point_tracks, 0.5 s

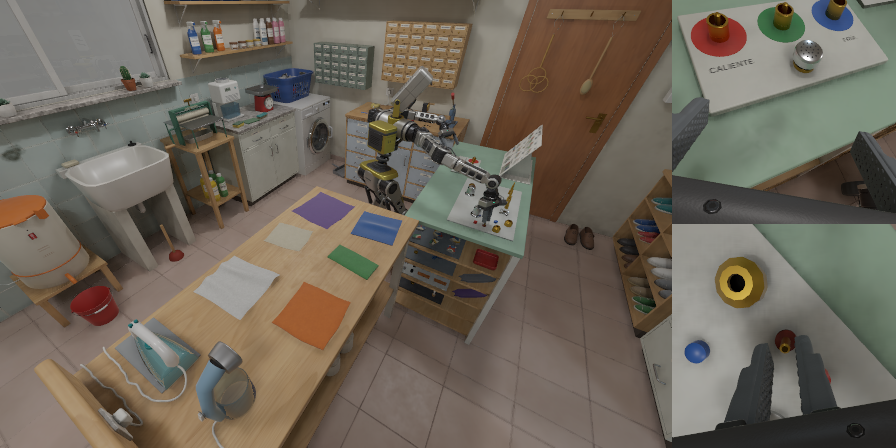R 789 -24 1471, 8 88 47, -89 28 -36, 19. L 867 -598 2104, 33 93 -15, -90 27 -34, 110. Base. Camera 1797, 1 -78 -63
0: (489.3, 197.5, 1.414)
1: (487.8, 217.5, 1.477)
2: (482.7, 219.5, 1.464)
10: (444.1, 129.4, 2.122)
11: (443.7, 145.0, 2.082)
12: (456.8, 142.0, 2.126)
base: (0.000, 0.000, 0.000)

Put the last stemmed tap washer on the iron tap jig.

0: (488.7, 199.4, 1.420)
1: (487.3, 219.2, 1.484)
2: (482.2, 221.3, 1.470)
10: (444.1, 129.4, 2.122)
11: (443.7, 145.0, 2.082)
12: (456.9, 142.0, 2.126)
